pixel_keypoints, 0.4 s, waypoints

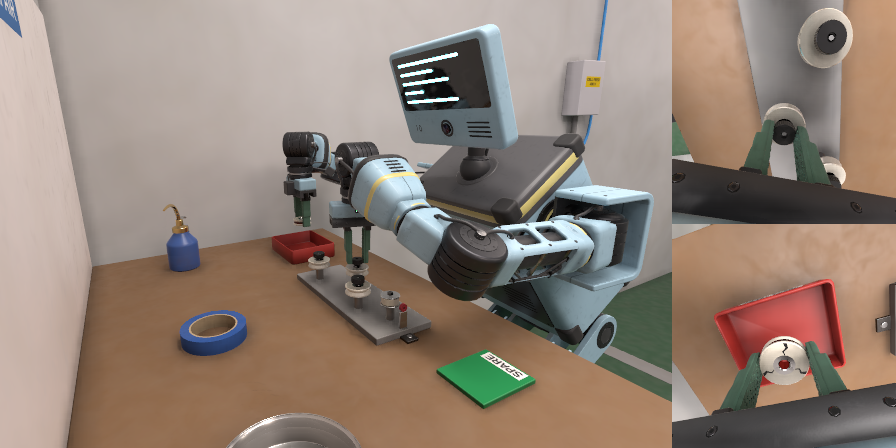R -93 -11 1123, 3 97 25, 42 22 -88, 48. L 45 71 858, 2 97 25, -99 5 -14, 24. Base. Camera 1223, -3 -97 -26

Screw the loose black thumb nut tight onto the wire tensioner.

R464430500463489497469496503 L520466500512546513528550486 B500500500
